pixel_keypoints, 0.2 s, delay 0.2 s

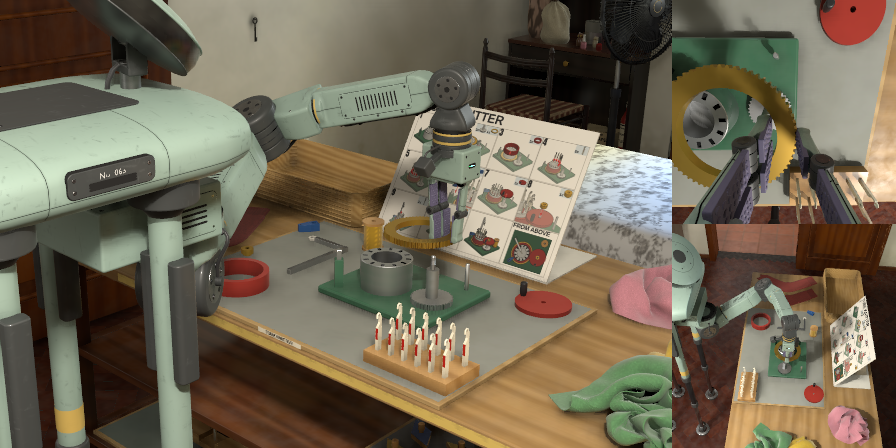R 189 9 1715, 0 94 34, 73 23 -64, 22. Base. Camera 763, 1 -94 -34

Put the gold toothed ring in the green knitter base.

R576431532570526527579531536 B500500500
